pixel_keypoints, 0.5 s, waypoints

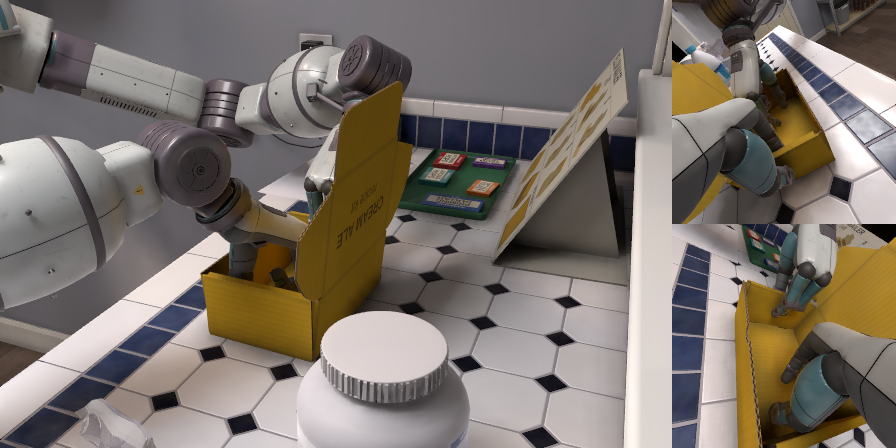R -74 106 869, 0 92 40, 85 -22 49, 19, tips 22 29 154, 23 84 154, 9 54 93. L -4 21 981, 1 92 40, 37 -37 85, 0, tips 22 -47 152, 26 -71 153, 9 -56 78. Base. Camera 474, 0 -91 -41

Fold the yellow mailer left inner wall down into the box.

R438493499427629496457614499t496500499i499507501m500500500 L495401499499514499494522498t503480493i502515495m500501501 B500500500
